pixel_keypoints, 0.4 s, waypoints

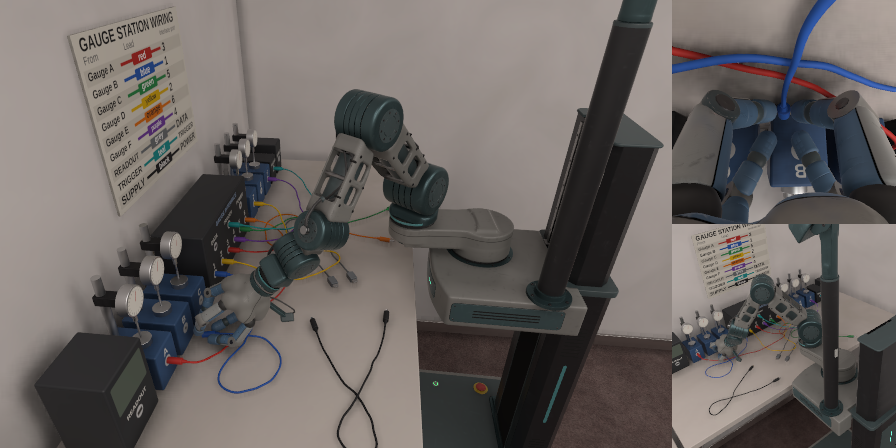R -262 214 955, -72 60 34, -47 -6 -88, 28, tips 0 -23 157, 23 0 157, 0 24 158, -24 0 158. Base. Camera 1566, 0 -85 -52

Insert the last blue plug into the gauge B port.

R411608504384653506365659501t500498501i502500501m500500500r500500500 B500500500
